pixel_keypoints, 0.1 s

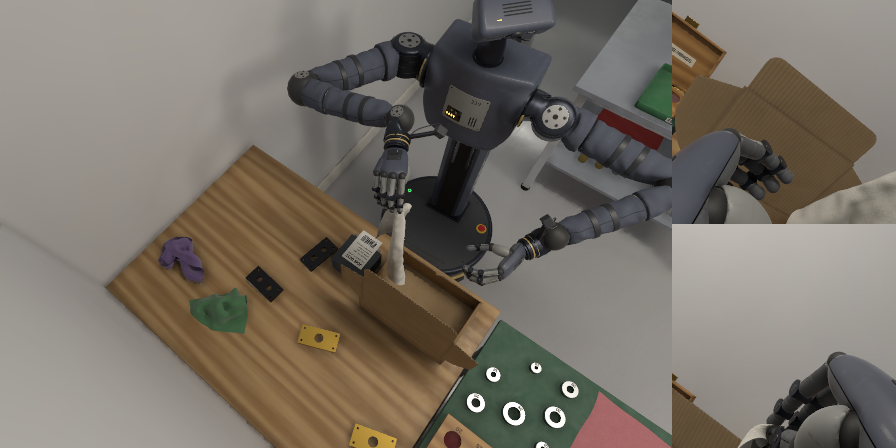R 145 -41 1055, 0 96 26, -25 26 -93, 0, tips 15 43 124, 21 54 126, 3 48 126, -13 47 122, -28 49 109. L 347 90 1166, -93 -12 36, 28 -85 44, 45, tips 15 -17 125, 21 -77 126, 4 -77 125, -12 -77 122, -28 -79 109. Base. Camera 1386, -5 -44 -89

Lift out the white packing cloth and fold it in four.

R562382485559460478558462477t503525489i499485494m502491495r500500500l500500500 L676555508628530498626559502t500500500r500500500l500499500
